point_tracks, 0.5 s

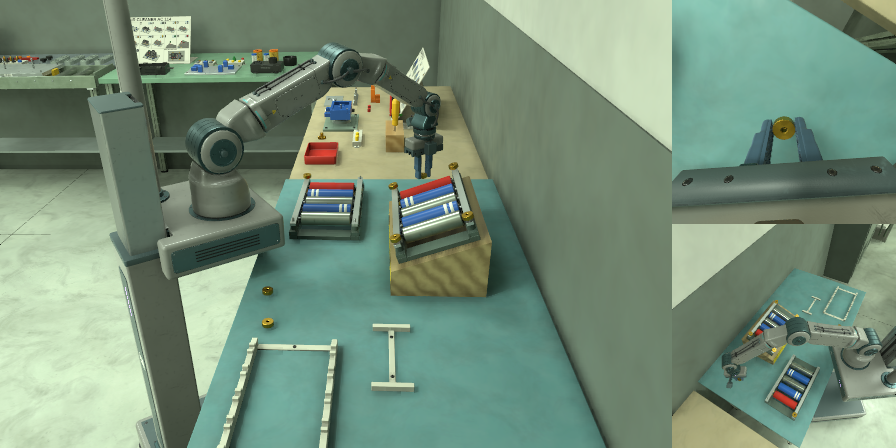R 272 -157 1850, 3 89 46, 89 -24 39, 25. Base. Camera 1637, -3 -89 -46
0: (423.4, 136.0, 1.795)
1: (415.9, 174.1, 1.842)
2: (427.9, 171.2, 1.859)
base: (0.000, 0.000, 0.000)

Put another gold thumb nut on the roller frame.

0: (392.5, 129.7, 1.798)
1: (390.2, 168.5, 1.838)
2: (393.5, 164.5, 1.867)
